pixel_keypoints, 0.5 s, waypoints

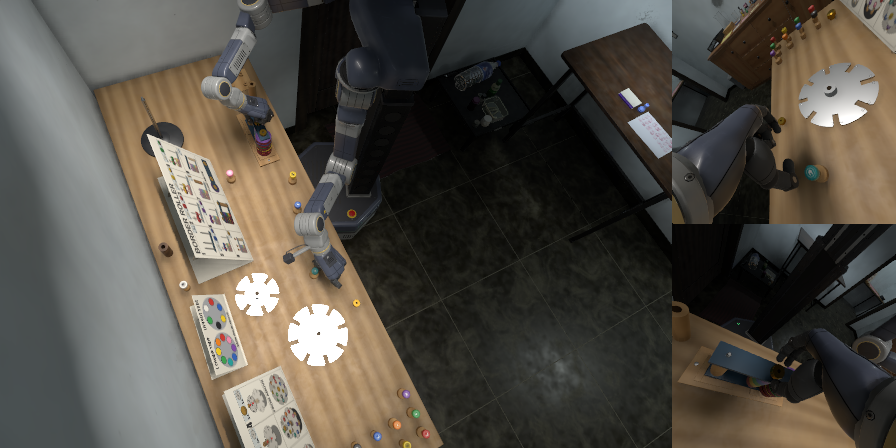R -274 -364 1437, -13 35 93, 95 -21 21, 29, tips 15 25 125, 24 68 125, 6 69 125, -10 40 58, -22 41 53. L -32 163 1315, -12 35 93, -68 -71 17, 28, tips 16 -17 107, 16 -77 108, 6 -43 74, -10 -40 66, -21 -39 59. Base. Camera 1393, 13 -35 -93

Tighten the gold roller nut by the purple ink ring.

R419312504417354500426335508t500498500i500502500m500500500r500500505l500498506 L493560500485567499493581500t500500500i500500499m500500500r500500500l500501500 B500500500
